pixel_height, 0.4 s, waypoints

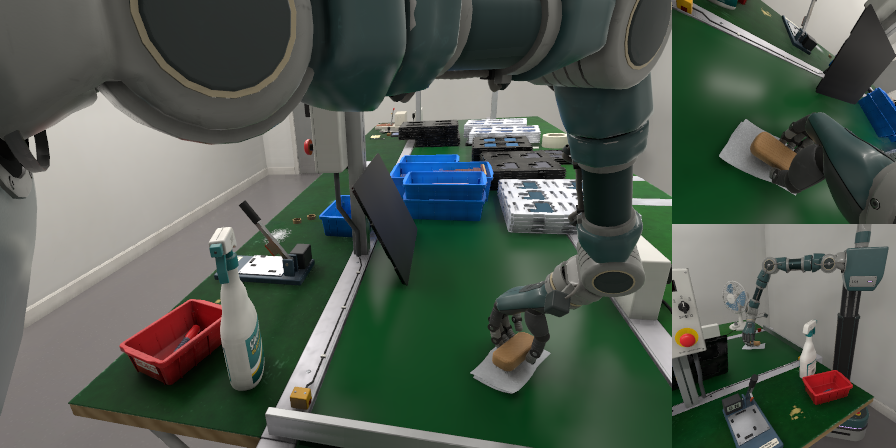R 270 460 552, 1 100 1, -63 -1 78, 32, tips 15 21 124, 21 68 126, 3 68 125, -12 67 122, -28 64 110. Camera 485, -3 36 93, 100 7 0

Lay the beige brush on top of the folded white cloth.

R514347025500500500506t500497500i500503500m500503500r500503500l500505500
